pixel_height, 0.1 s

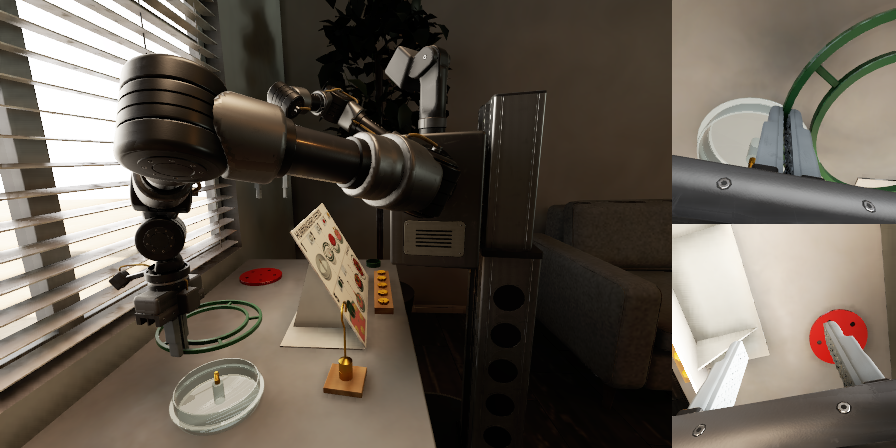R -192 97 932, -2 99 -17, -99 0 13, 70. L -295 325 512, 0 100 0, 23 0 97, 4. Base. Camera 410, -1 20 98, 100 3 0

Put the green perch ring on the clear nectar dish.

R271193313 L176365085500499500496
